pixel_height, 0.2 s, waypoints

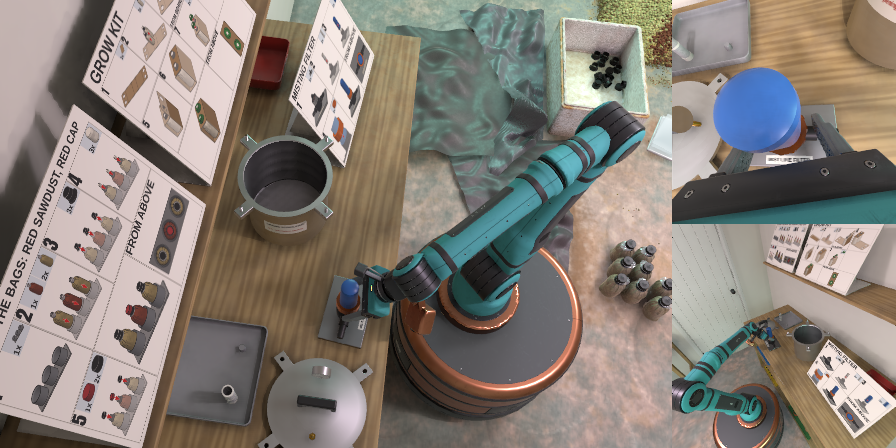R 63 1467 528, -62 78 4, 6 0 100, 74. Base. Camera 1546, 2 89 45, 100 -2 0

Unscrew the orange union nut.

R348300080500551501500 B500500500
